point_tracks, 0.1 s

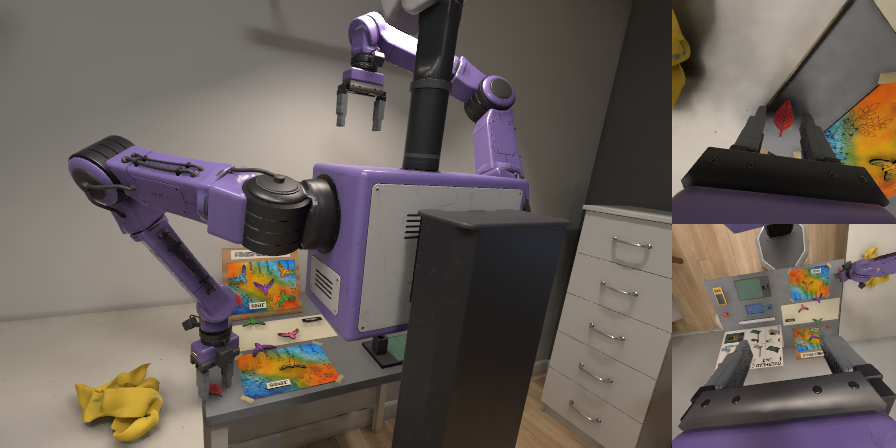R 59 -253 823, -8 98 20, -89 2 -45, 94. L -281 379 757, -8 98 20, 63 -10 77, 48. Base. Camera 560, 8 -98 -21
0: (363.0, 72.2, 0.799)
1: (377.2, 125.5, 0.849)
2: (338.3, 120.2, 0.798)
10: (214.8, 339.1, 0.733)
11: (227.3, 379.0, 0.783)
12: (200.4, 393.2, 0.731)
base: (0.000, 0.000, 0.000)

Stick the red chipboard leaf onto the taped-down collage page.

0: (363.1, 72.2, 0.799)
1: (377.3, 125.5, 0.849)
2: (338.4, 120.2, 0.798)
10: (214.9, 339.5, 0.732)
11: (221.3, 382.3, 0.771)
12: (206.8, 390.1, 0.742)
base: (0.000, 0.000, -0.001)
